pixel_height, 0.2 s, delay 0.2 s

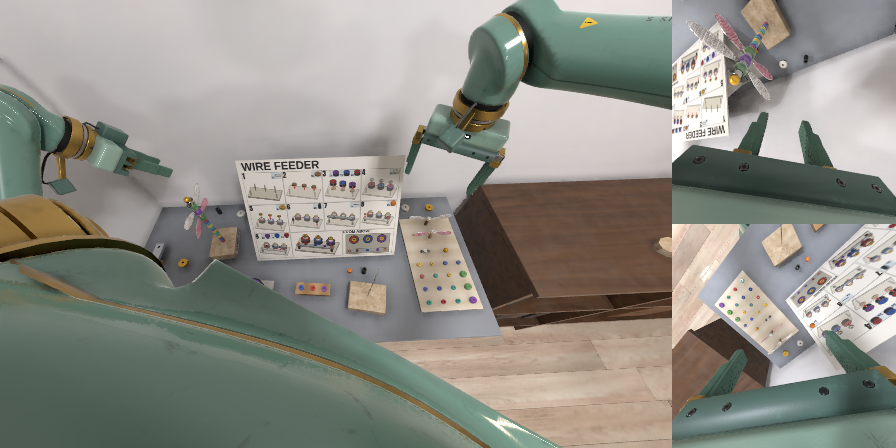R 203 317 314, 0 100 0, -89 0 45, 110. L -405 359 386, 33 84 43, -79 1 61, 44. Base. Head 27 57. Camera 642, 0 84 54, 100 0 0

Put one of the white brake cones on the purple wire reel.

R439175324 L178193183511524490500 B500500500
